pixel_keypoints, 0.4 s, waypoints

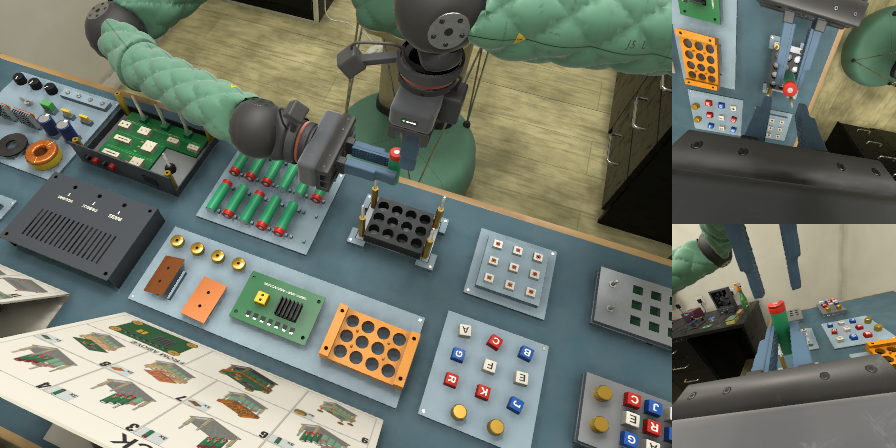R 78 -78 677, 93 31 -19, -37 80 -48, 17. L 100 -97 623, 1 52 86, 37 -80 48, 32. Base. Camera 698, -1 -52 -86

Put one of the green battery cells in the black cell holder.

R476380500556407494552423506 L589279499581366500569408501 B499500499
